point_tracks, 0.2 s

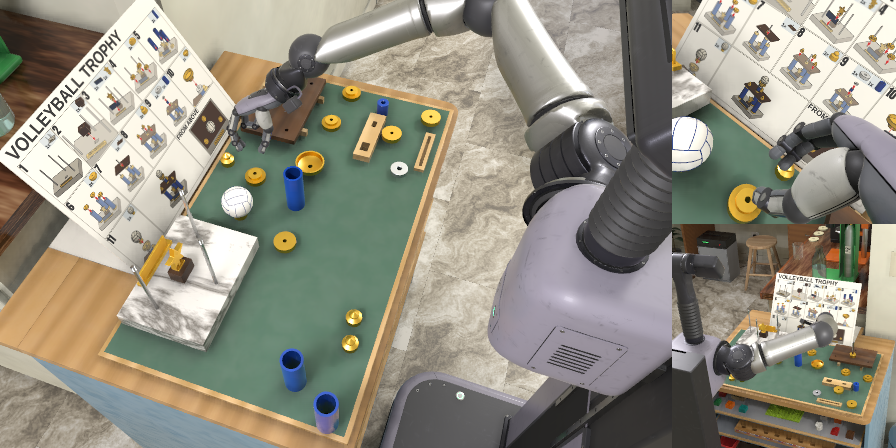R -154 -142 1025, -9 82 56, -97 -20 14, 26, tips 12 20 104, 20 58 105, 5 59 105, -8 34 55. Base. Camera 866, -1 -56 -83
0: (250.0, 81.0, 0.957)
1: (262.1, 147.0, 1.021)
2: (237.9, 142.5, 1.028)
3: (0.012, 0.020, 0.104)
4: (0.020, 0.058, 0.105)
5: (0.005, 0.059, 0.105)
6: (-0.008, 0.034, 0.055)
base: (0.000, 0.000, 0.000)

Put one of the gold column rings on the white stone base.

0: (251.5, 87.3, 0.969)
1: (263.4, 152.1, 1.033)
2: (239.3, 147.5, 1.040)
3: (0.012, 0.019, 0.104)
6: (-0.008, 0.034, 0.056)
